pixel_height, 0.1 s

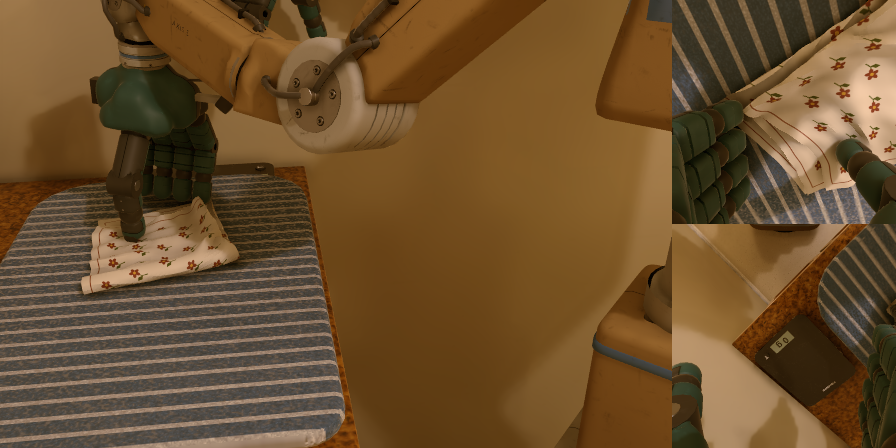R -93 248 1072, 0 100 0, -62 0 -78, 156, tips 0 -96 181, 43 93 184, 14 93 184, -14 93 184, -43 93 184. L -239 403 849, -6 100 1, -22 0 -98, 87, tips 0 65 181, 43 -48 184, 14 -48 184, -14 -48 184, -43 -48 184. Camera 515, -1 46 89, 100 1 0

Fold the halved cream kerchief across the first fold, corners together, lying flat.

R274037266 L156200108498500502501t500501500i500499500m500499500r500499500l500499500
